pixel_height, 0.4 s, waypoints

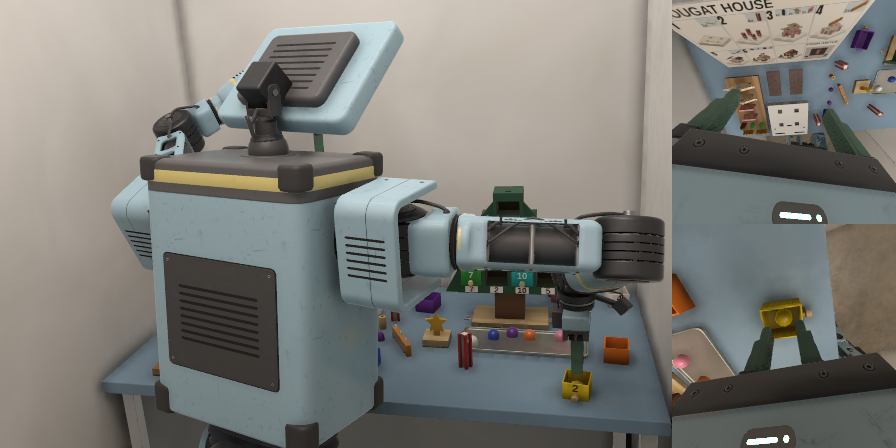R 414 697 1275, 2 100 0, -35 0 -94, 30. L -120 350 1783, 0 100 0, 83 0 -55, 110. Base. Camera 765, -2 28 96, 100 8 0

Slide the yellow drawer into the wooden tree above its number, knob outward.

R575364066498452484532 L299157415 B500500500
